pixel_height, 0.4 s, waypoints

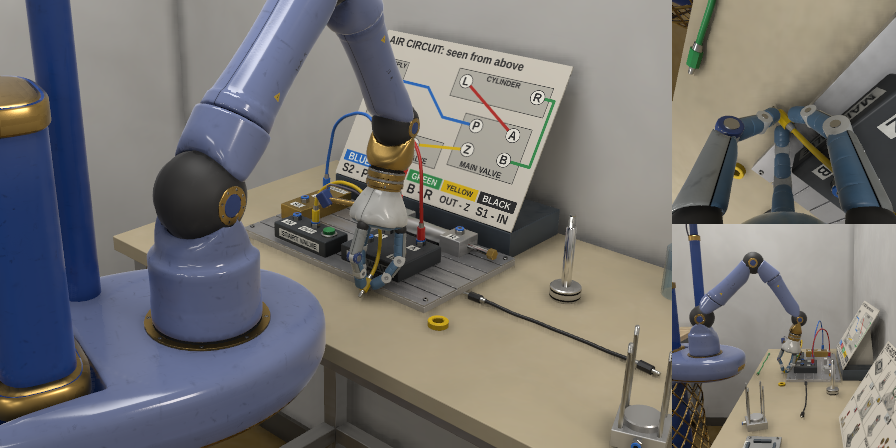R 49 705 1417, -17 96 -21, 61 27 74, 12, tips 0 -14 147, 13 6 147, -13 5 146. Base. Camera 731, 0 40 92, 100 0 0

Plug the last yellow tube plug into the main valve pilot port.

R366278025500500500488t500512493i483492490m515494491 B500500500
